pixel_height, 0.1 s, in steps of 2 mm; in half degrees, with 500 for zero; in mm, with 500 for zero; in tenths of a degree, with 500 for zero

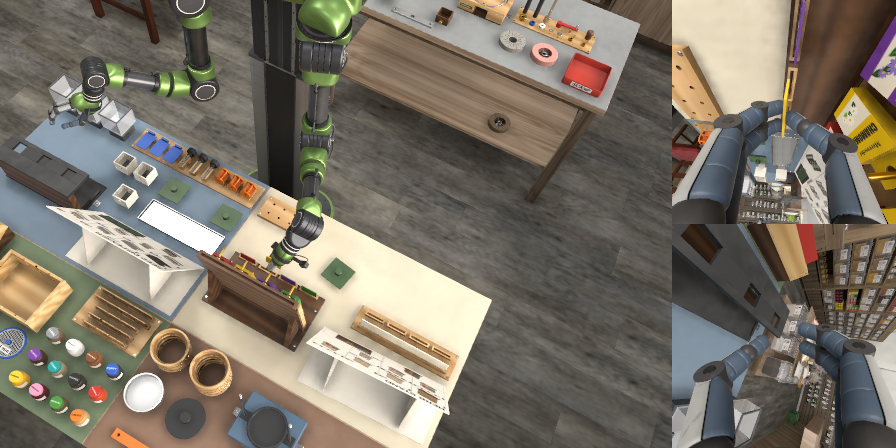R -777 1544 1206, -80 50 -32, -47 -86 -18, 32, tips 0 -25 145, 12 23 146, -12 24 147. L -68 1687 805, -29 93 21, -49 4 -87, 0, tips 0 8 144, 12 -7 146, -12 -6 146. Base. Camera 2602, 7 87 49, 100 -8 0

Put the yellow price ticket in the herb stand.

R059121529500500500501t500500500i500500500m500500500 L267263439502501500501t500491496i500509496m500509496 B500500500
